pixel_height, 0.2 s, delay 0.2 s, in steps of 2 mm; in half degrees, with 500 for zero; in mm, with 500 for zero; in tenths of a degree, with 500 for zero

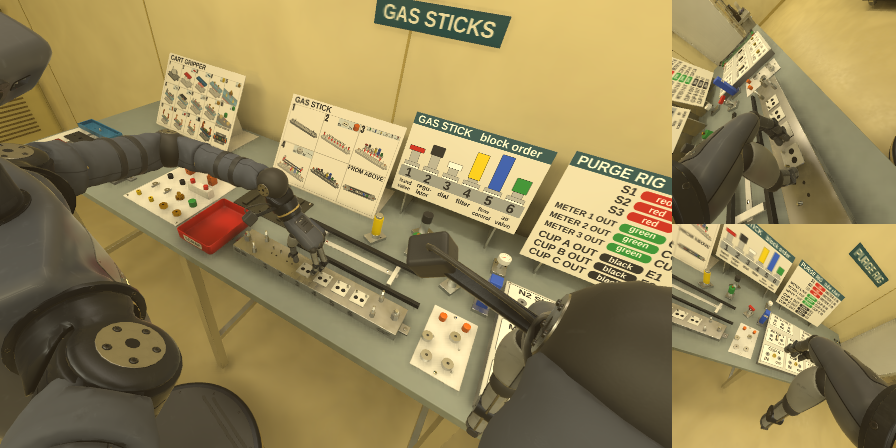R 192 313 139, 0 100 0, 71 0 70, 96, tips 15 -12 123, 21 106 124, 4 106 125, -13 107 122, -28 104 102. L -30 626 548, 0 100 0, -86 0 51, 42, tips 14 -18 124, 23 -76 126, 7 -76 125, -10 -42 56, -22 -42 51. Base. Camera 1520, 5 66 75, 100 -8 0

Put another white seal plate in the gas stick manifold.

R503376604 L298239452500498500504t500502500i501499500m500498500r500501506l501502505 B500500500
